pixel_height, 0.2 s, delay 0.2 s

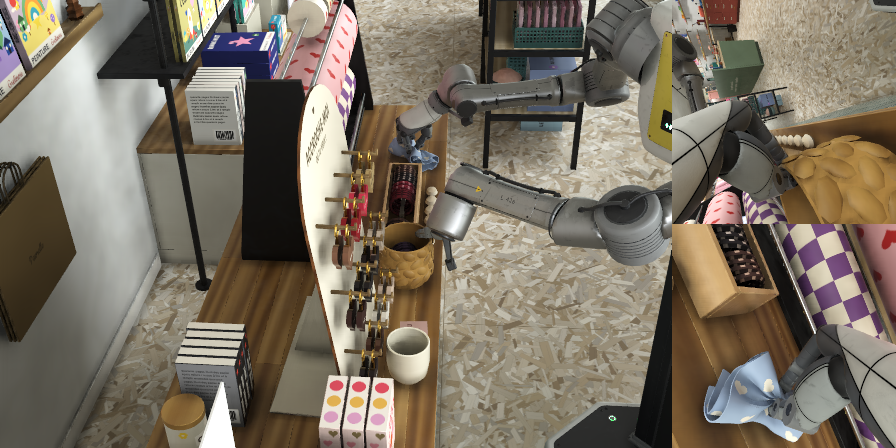R 130 1105 1944, -12 93 35, -96 -2 -28, 1, tips 16 32 134, 19 51 134, 7 48 68, -11 47 60. L 131 1047 1484, -58 58 57, -77 -17 -62, 0, tips 17 -39 134, 18 -55 135, 7 -49 68, -12 -47 60. Camera 1140, -3 56 82, 100 6 0

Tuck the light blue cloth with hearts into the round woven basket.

R410125109500500500499t505542482i508464476m500499500r500499500 L424231093500500500501t500487496i501509497m500500500r500500500
